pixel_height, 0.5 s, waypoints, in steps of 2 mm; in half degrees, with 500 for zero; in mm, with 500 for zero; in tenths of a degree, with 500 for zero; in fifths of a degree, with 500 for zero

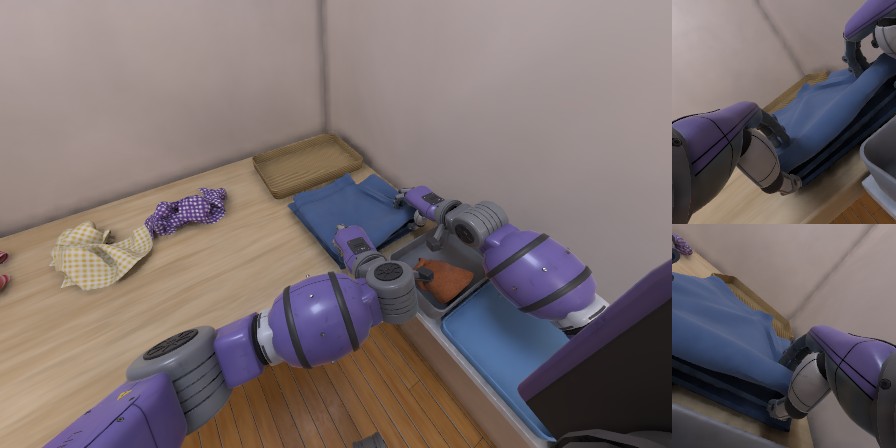R 187 469 445, -10 92 39, -42 -39 82, 50, tips 15 14 124, 24 80 125, 6 79 125, -10 40 66. L 32 468 323, -15 92 36, 34 39 -85, 50, tips 15 -14 125, 24 -79 126, 6 -79 125, -10 -40 66. Base. Head -20 49. Camera 1326, 0 75 66, 100 0 0

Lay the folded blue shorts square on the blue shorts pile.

R407187476484502493499t500500500i500500500m500500500r500500500 L350234467484507494499t500500500i500500500m500500500r500499500
